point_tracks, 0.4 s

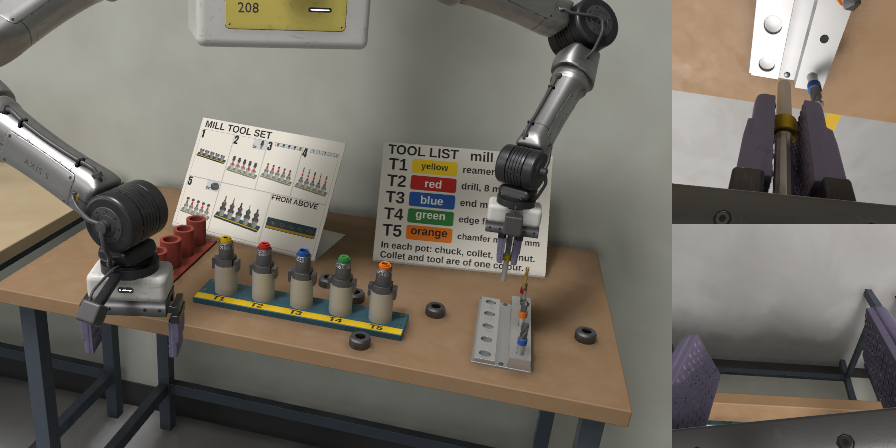R -259 150 905, -6 93 37, -100 -4 -4, 94. L 324 58 1327, -6 93 37, 97 14 -21, 15. Base. Camera 736, 6 -92 -38
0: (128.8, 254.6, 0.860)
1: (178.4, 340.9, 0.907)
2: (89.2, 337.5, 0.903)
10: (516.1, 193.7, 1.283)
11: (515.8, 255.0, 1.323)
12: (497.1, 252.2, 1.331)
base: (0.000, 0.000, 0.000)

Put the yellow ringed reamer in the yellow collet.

0: (128.5, 254.4, 0.860)
1: (178.0, 340.9, 0.907)
2: (88.8, 337.4, 0.903)
10: (455.2, 172.6, 1.297)
11: (454.7, 233.5, 1.339)
12: (440.2, 231.4, 1.345)
